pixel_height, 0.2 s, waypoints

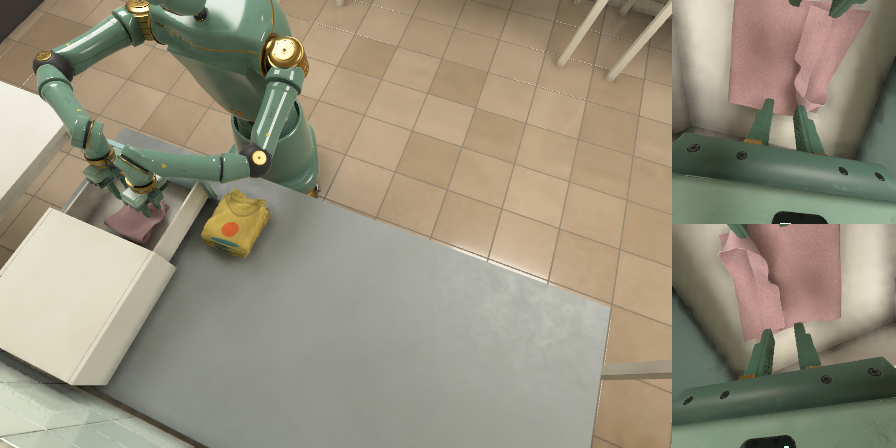R -638 974 522, -4 97 -24, -47 -23 -85, 26. L -543 976 463, -23 96 -14, 47 24 85, 26. Base. Camera 1060, -2 92 39, 100 2 0

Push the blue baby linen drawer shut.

R122190086500500500512 L151208084500500500512
